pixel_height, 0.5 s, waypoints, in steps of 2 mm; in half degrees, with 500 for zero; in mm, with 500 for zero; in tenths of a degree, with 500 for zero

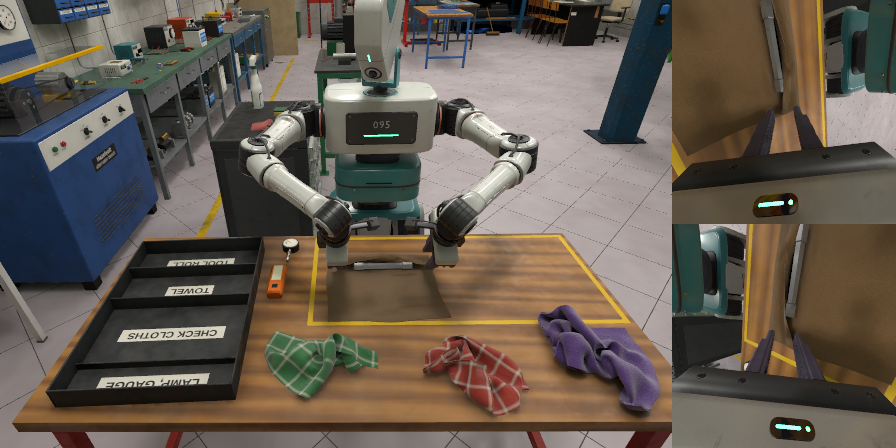R -2 652 869, 6 82 57, 0 57 -82, 36. L 227 652 863, -4 82 57, 1 -57 82, 36. Base. Camera 1535, -1 53 85, 100 2 0

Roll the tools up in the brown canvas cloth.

R343251448470504490514 L424251448470497509513 B500500500
